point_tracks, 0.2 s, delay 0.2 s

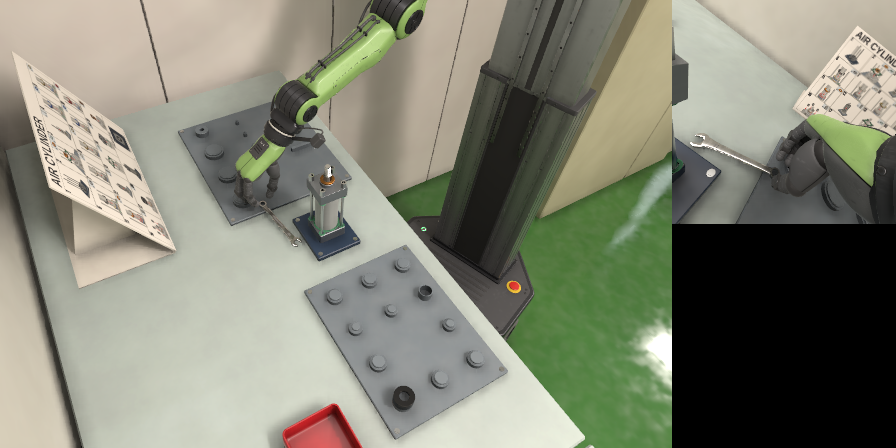R -159 -60 1149, -2 64 77, -84 41 -36, 21, tips 15 29 125, 23 65 125, 6 65 125, -10 40 66. Base. Camera 881, 3 -64 -77
0: (255.5, 153.8, 1.056)
1: (269.1, 191.5, 1.156)
2: (252.2, 198.9, 1.141)
3: (0.015, 0.029, 0.125)
4: (0.023, 0.065, 0.125)
5: (0.006, 0.065, 0.125)
6: (-0.010, 0.040, 0.066)
base: (0.000, 0.000, 0.000)

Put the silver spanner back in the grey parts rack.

0: (258.4, 157.2, 1.070)
1: (270.0, 196.1, 1.167)
2: (253.3, 203.0, 1.151)
4: (0.023, 0.064, 0.125)
5: (0.006, 0.064, 0.125)
6: (-0.010, 0.041, 0.065)
